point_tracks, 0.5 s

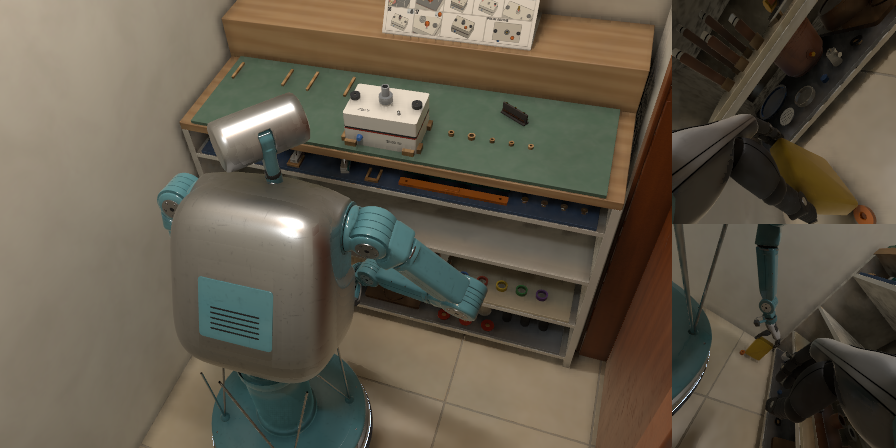R 15 206 1924, 3 62 78, -78 -47 40, 26, tips 15 26 125, 21 67 125, 4 67 125. L -288 247 2265, -2 60 80, -36 74 -57, 96, tips 15 8 124, 21 -104 124, 4 -104 127. Base. Camera 1984, -10 -66 -74
0: (338.9, 269.4, 1.830)
1: (346.0, 296.1, 1.915)
2: (333.9, 288.2, 1.933)
3: (0.015, 0.026, 0.125)
4: (0.021, 0.067, 0.125)
5: (0.004, 0.067, 0.125)
10: (249.8, 274.9, 2.169)
11: (245.6, 306.8, 2.232)
12: (259.9, 280.3, 2.298)
13: (0.015, 0.008, 0.124)
14: (0.021, -0.104, 0.124)
15: (0.004, -0.104, 0.127)
base: (0.000, 0.000, 0.000)

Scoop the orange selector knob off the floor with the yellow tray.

3: (0.016, 0.026, 0.124)
10: (250.3, 275.0, 2.171)
11: (247.0, 305.2, 2.238)
12: (259.4, 281.9, 2.296)
13: (0.014, -0.016, 0.127)
14: (0.021, -0.093, 0.126)
15: (0.004, -0.088, 0.127)
